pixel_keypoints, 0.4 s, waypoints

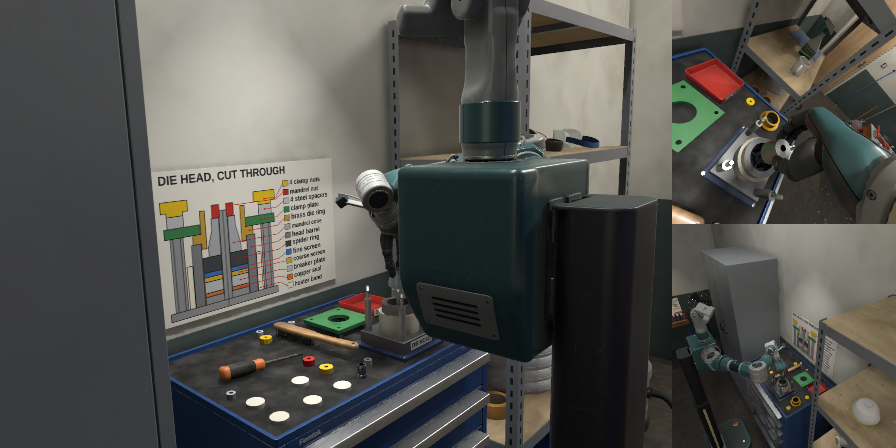R 141 107 1256, 4 99 16, 62 -15 77, 21, tips 15 29 124, 24 66 125, 6 65 125, -10 43 56, -22 41 51. Base. Camera 496, -4 -99 -16

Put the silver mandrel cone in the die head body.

R557503501557581505563577496t501517495i499491497m500490496r500500500l500500500
